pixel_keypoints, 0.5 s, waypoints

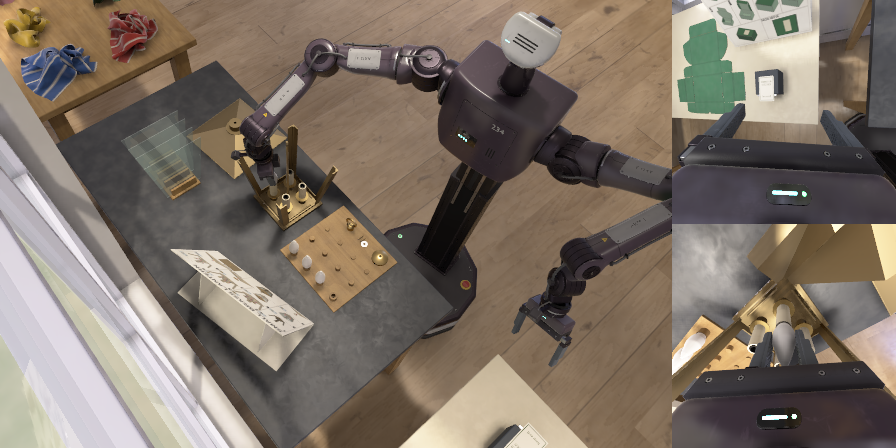R -218 -158 1877, 12 46 88, -8 -88 47, 31. L 499 304 1385, -15 82 55, -54 -54 65, 110. Base. Camera 1725, 7 -47 -88

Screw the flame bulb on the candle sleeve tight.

R430393506431434503440424498 L713626500677653500717705500 B500500500
